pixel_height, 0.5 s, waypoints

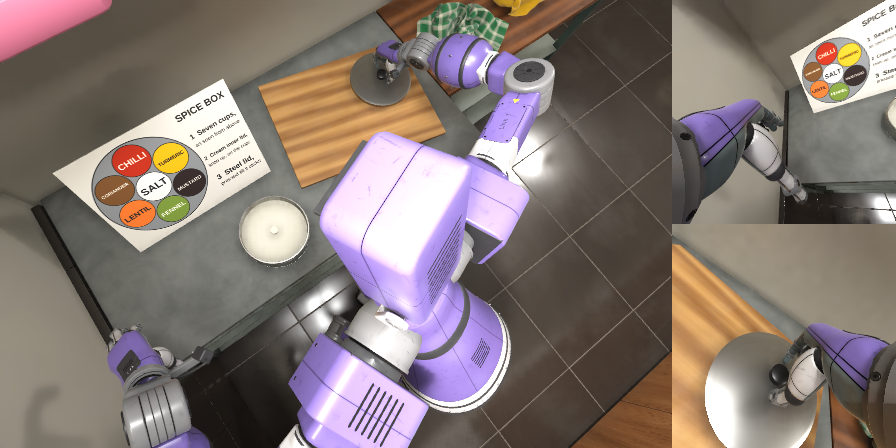R 198 1009 747, 0 100 0, -54 0 84, 31, tips 15 15 125, 15 79 125, 7 43 74, -10 40 66. L -278 735 -42, 0 100 0, 84 0 -54, 96, tips 15 12 123, 21 -106 124, 4 -106 125, -13 -107 122. Base. Camera 1060, 5 97 25, 100 -5 0

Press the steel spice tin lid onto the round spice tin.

R381074040500500500501t500500500i500501499m500500500r500501500
